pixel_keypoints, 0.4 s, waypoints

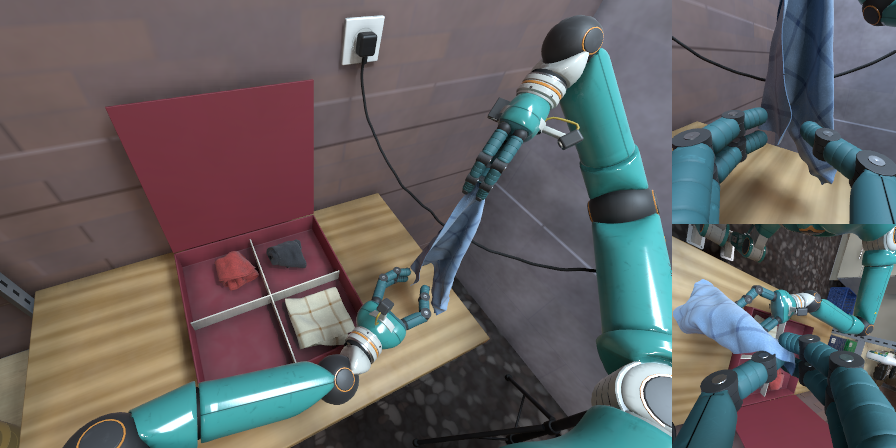R 223 -57 515, -49 85 20, -42 -2 -91, 0, tips 0 -4 146, 12 4 147, -12 3 148. L 152 119 644, 65 -54 54, 76 53 -38, 28, tips 0 23 145, 12 -23 147, -12 -22 147. Base. Camera 1447, 8 -65 -75

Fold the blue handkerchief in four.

R685341499t500512494i500490495m500490495 L544646509586591512570575505t500492499i500506499m500506499 B500500500
